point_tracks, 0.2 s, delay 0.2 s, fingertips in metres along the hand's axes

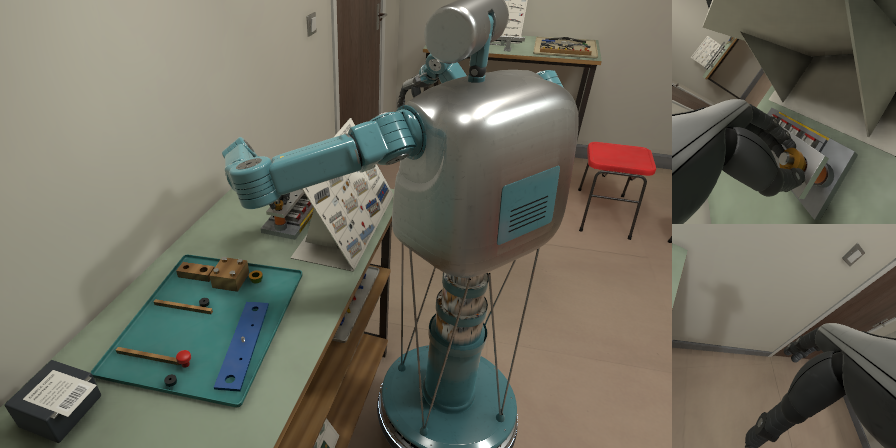R 254 -384 1705, 3 82 57, -50 -48 72, 96, tips 15 -12 123, 21 106 124, 4 106 125. L -171 -65 1496, 2 82 57, -65 44 -61, 24, tips 15 -26 124, 23 -64 126, 6 -65 125. Base. Camera 898, -3 -82 -57
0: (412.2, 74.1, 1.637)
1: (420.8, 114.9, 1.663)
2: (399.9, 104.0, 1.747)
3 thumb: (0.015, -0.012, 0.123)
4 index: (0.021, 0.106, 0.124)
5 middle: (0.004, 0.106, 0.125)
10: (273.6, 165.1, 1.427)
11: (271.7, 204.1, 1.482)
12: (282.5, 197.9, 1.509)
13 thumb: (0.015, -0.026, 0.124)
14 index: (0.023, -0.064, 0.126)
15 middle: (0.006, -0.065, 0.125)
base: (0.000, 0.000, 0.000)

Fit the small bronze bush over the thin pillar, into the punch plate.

0: (412.3, 74.1, 1.637)
1: (420.9, 114.8, 1.663)
2: (400.0, 103.9, 1.747)
10: (274.1, 166.9, 1.431)
11: (274.0, 204.6, 1.491)
12: (281.1, 200.5, 1.508)
13 thumb: (0.016, -0.040, 0.121)
14 index: (0.022, -0.056, 0.123)
15 middle: (0.006, -0.059, 0.123)
